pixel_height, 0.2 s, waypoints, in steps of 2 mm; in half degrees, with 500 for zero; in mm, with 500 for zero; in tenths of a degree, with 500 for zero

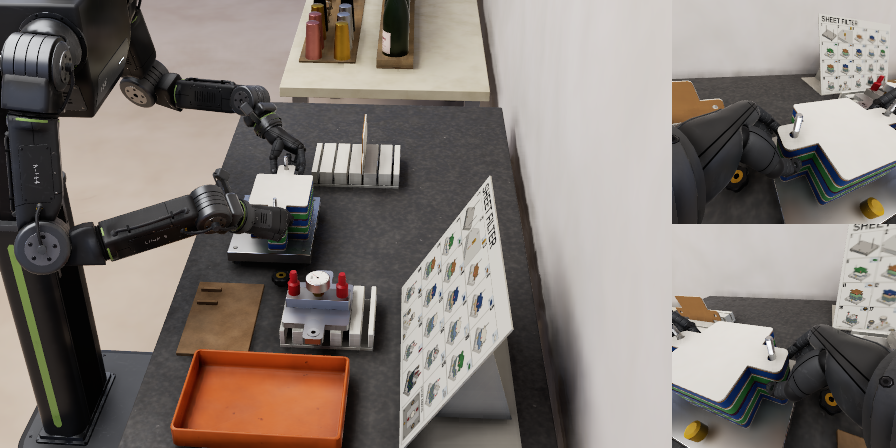R -133 987 1480, 6 71 70, 100 0 -8, 20, tips 13 16 105, 12 60 106, 5 37 53, -8 35 48, -18 34 44. L -117 986 1660, -6 71 -71, -100 0 8, 20, tips 13 -15 104, 12 -59 105, 5 -38 53, -8 -35 48, -18 -34 43. Base. Camera 1882, -1 56 83, 100 1 0

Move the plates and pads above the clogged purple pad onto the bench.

R275220451500500500486t500511498i501488498m500500500r500500500l500500500 L287173451500500500485t500489498i501510498m500500500r500499499l500499499 B500500500
